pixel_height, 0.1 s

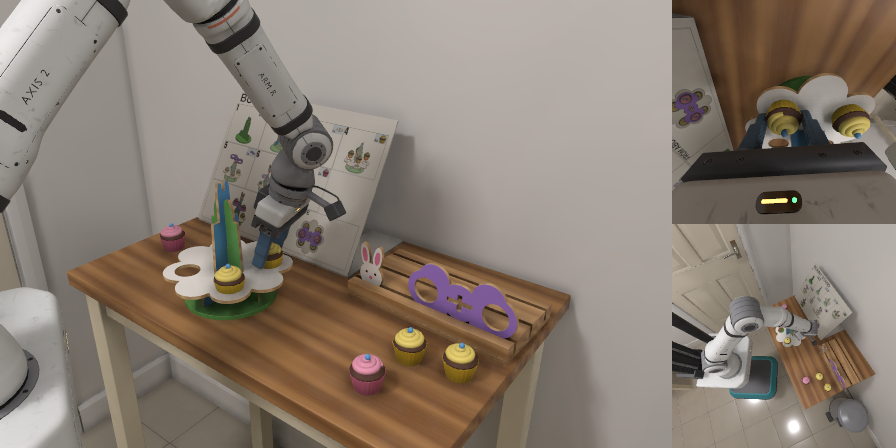R -118 478 905, -32 94 14, -40 0 -92, 50. Base. Camera 553, 0 42 91, 100 0 0

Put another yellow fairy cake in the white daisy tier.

R267252075500500500522 B500500500
